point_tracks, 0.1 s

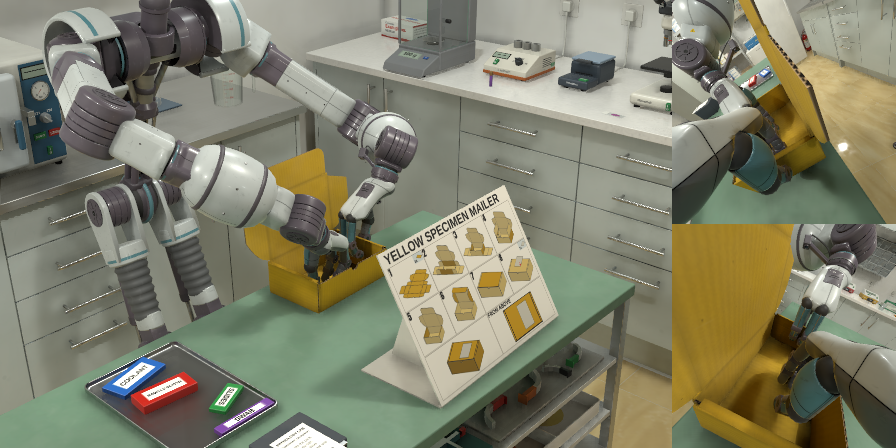R -31 127 2092, -11 84 54, 65 -35 67, 21, tips 22 38 153, 30 78 154, 6 79 155. L 53 55 2186, 3 91 42, 66 -34 68, 4, tips 22 -47 152, 30 -71 153, 6 -72 153. Base. Camera 1905, -2 -91 -42
0: (326.7, 235.1, 2.027)
1: (315.3, 282.8, 2.078)
2: (327.2, 275.8, 2.105)
3: (0.022, 0.038, 0.153)
4: (0.030, 0.078, 0.154)
5: (0.006, 0.079, 0.155)
10: (356.7, 199.8, 2.135)
11: (360.8, 244.8, 2.194)
12: (354.4, 248.4, 2.178)
13: (0.022, -0.047, 0.152)
14: (0.030, -0.071, 0.153)
15: (0.006, -0.072, 0.153)
base: (0.000, 0.000, 0.000)

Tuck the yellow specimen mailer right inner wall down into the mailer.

0: (330.2, 239.1, 2.022)
1: (318.0, 286.9, 2.072)
2: (331.5, 279.3, 2.101)
3: (0.021, 0.037, 0.154)
4: (0.030, 0.078, 0.155)
5: (0.005, 0.087, 0.158)
10: (361.4, 202.5, 2.126)
11: (365.0, 247.9, 2.183)
12: (359.3, 250.9, 2.170)
13: (0.023, -0.071, 0.142)
14: (0.029, -0.059, 0.149)
15: (0.006, -0.065, 0.150)
